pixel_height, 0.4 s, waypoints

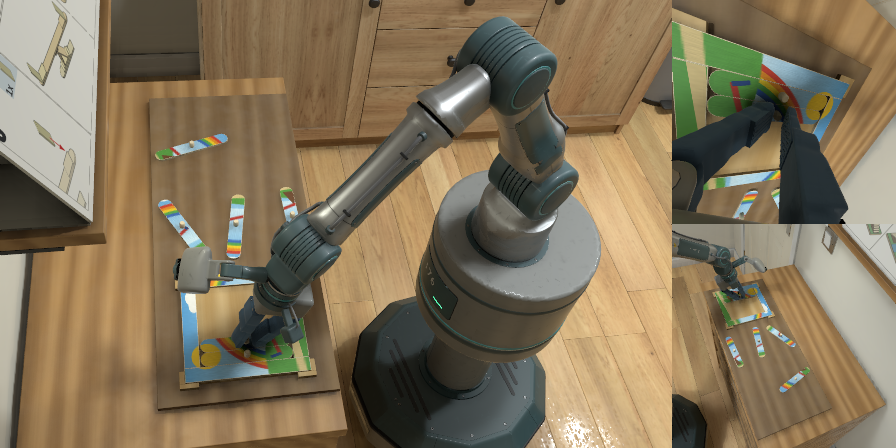R -39 1103 623, -35 93 -6, -92 -36 -16, 14. Camera 1143, 8 78 62, 99 -10 0

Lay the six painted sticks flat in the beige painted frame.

R242330056500500500500
